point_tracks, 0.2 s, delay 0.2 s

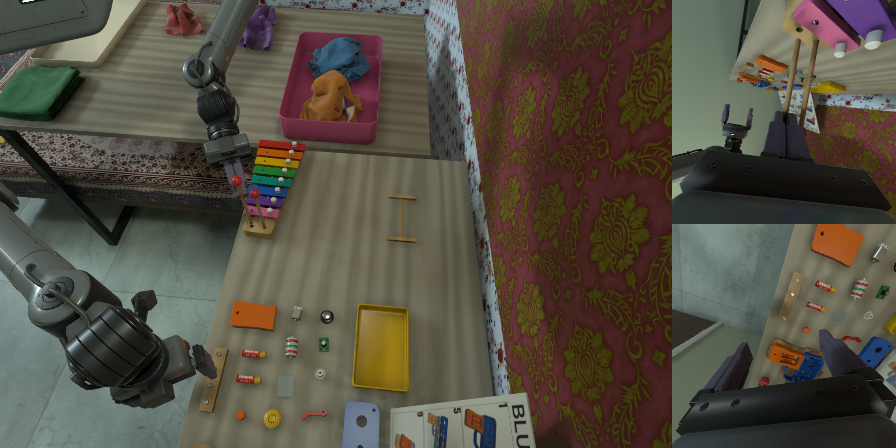R -250 251 605, 0 55 84, 91 -34 22, 94. L -209 -70 841, 31 94 -16, 94 -28 18, 6. Base. Camera 1618, 0 -55 -84
0: (144.8, 363.6, 0.505)
1: (139.6, 398.0, 0.592)
2: (212.2, 366.7, 0.617)
10: (225.5, 141.6, 0.860)
11: (245.7, 189.5, 0.843)
12: (233.8, 192.7, 0.838)
base: (0.000, 0.000, 0.000)

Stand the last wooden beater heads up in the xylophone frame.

0: (144.8, 363.5, 0.505)
1: (139.6, 397.9, 0.592)
2: (212.2, 366.6, 0.617)
10: (225.7, 143.2, 0.863)
11: (244.6, 191.2, 0.846)
12: (235.5, 193.7, 0.842)
